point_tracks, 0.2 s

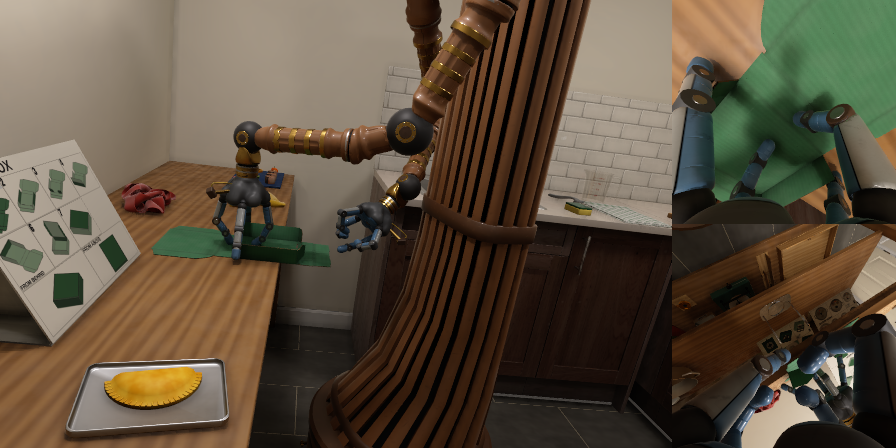R 18 70 1424, -73 65 -21, -47 -69 -55, 15, tips 0 0 179, 34 0 132, 0 34 132, -34 0 132. L -258 44 1314, -12 95 28, -99 -10 -9, 46, tips 0 31 178, 126 0 173, -1 -34 178, -127 0 172. Camera 1297, 13 -95 -28
0: (369.8, 220.3, 1.449)
1: (343.8, 250.5, 1.433)
2: (338.5, 242.7, 1.414)
3: (0.000, 0.000, 0.179)
4: (0.034, 0.000, 0.132)
5: (0.000, 0.034, 0.132)
6: (-0.034, 0.000, 0.132)
10: (244.2, 196.8, 1.280)
11: (229.0, 237.9, 1.311)
12: (253.3, 240.2, 1.317)
13: (0.000, 0.031, 0.178)
14: (0.126, 0.000, 0.173)
15: (-0.001, -0.034, 0.178)
16: (-0.127, 0.000, 0.172)

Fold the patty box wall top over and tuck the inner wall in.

0: (371.3, 226.7, 1.488)
1: (347.2, 256.6, 1.465)
2: (342.5, 249.0, 1.444)
3: (0.000, 0.000, 0.178)
5: (0.000, 0.035, 0.132)
10: (244.9, 199.6, 1.282)
11: (228.5, 240.4, 1.312)
12: (254.8, 243.0, 1.319)
13: (0.000, 0.032, 0.178)
14: (0.126, 0.000, 0.174)
15: (-0.002, -0.039, 0.181)
16: (-0.128, 0.000, 0.172)
